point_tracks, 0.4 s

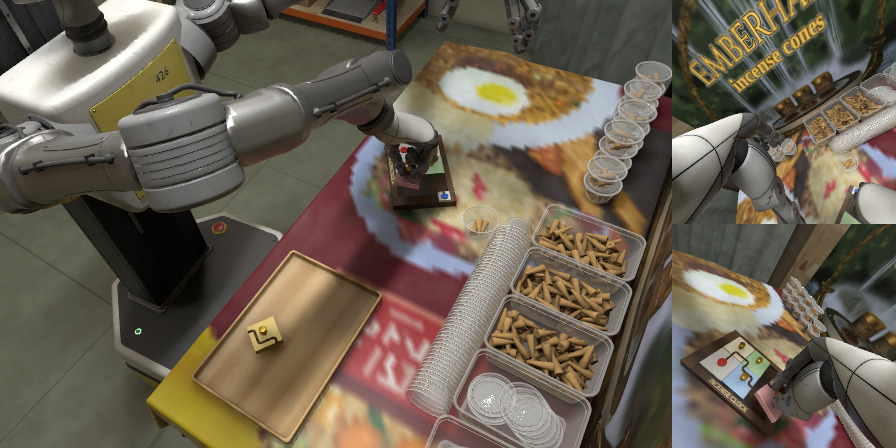R 136 -103 932, 8 63 78, 99 -16 3, 2, tips 17 40 134, 26 59 136, 6 57 135, -11 46 60. L 216 -285 756, 8 62 78, -89 -31 33, 104, tips 9 10 133, 25 -112 135, 7 -113 135, -11 -113 131. Camera 754, -8 -62 -78
0: (410.9, 115.6, 0.839)
1: (402.5, 168.0, 0.932)
2: (414.2, 166.2, 0.933)
3: (0.017, 0.040, 0.134)
4: (0.026, 0.059, 0.136)
5: (0.006, 0.057, 0.135)
6: (-0.011, 0.046, 0.060)
10: (492.5, -50.6, 0.662)
11: (439.4, 25.7, 0.776)
12: (521.0, 40.8, 0.735)
13: (0.009, 0.010, 0.133)
14: (0.025, -0.112, 0.135)
15: (0.007, -0.113, 0.135)
16: (-0.011, -0.113, 0.131)

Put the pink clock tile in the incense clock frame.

0: (413.0, 116.5, 0.851)
1: (405.6, 168.4, 0.943)
2: (415.3, 165.2, 0.947)
3: (0.013, 0.052, 0.130)
4: (0.023, 0.047, 0.131)
5: (0.007, 0.056, 0.134)
6: (-0.011, 0.045, 0.061)
10: (492.3, -50.6, 0.662)
11: (439.3, 25.7, 0.776)
12: (520.9, 40.7, 0.735)
